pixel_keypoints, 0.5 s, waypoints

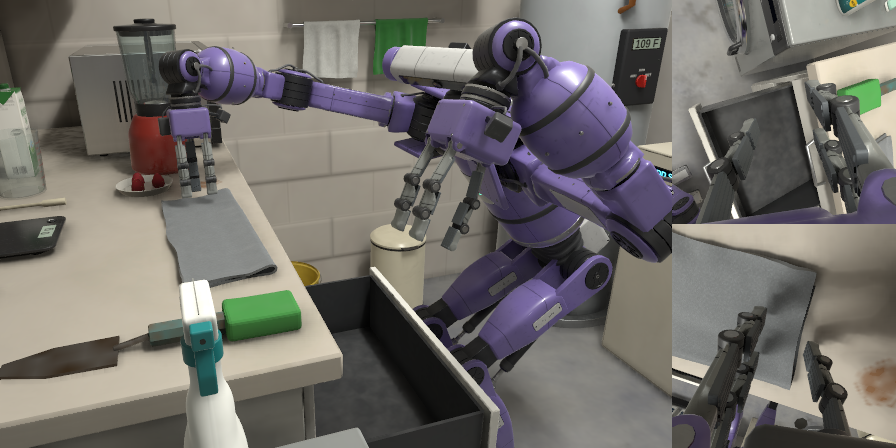R -305 -87 1195, 7 96 26, -35 -22 91, 49. L 129 5 725, -37 93 9, -87 -31 -39, 56. Camera 1327, -2 -93 -38

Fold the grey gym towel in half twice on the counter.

R356375502364459509361453496 L630378500
